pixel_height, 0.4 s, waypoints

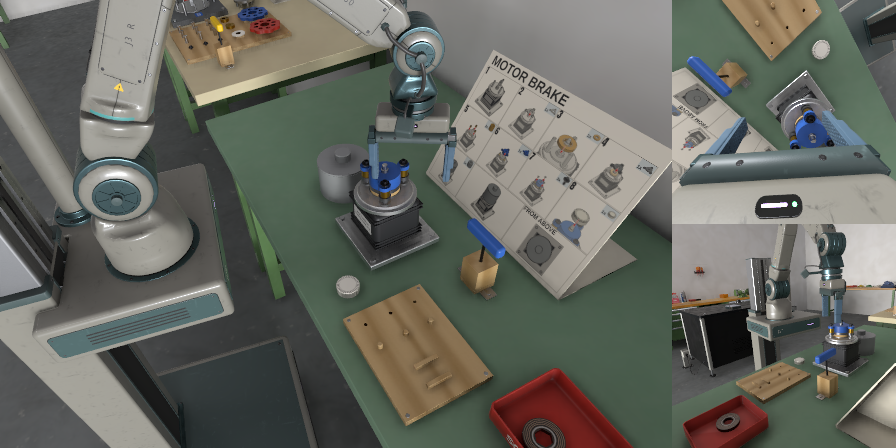R 85 526 658, 0 100 0, -99 0 16, 108. Base. Camera 737, -6 70 72, 100 8 0

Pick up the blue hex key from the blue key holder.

R444190192501400500499 B500500500
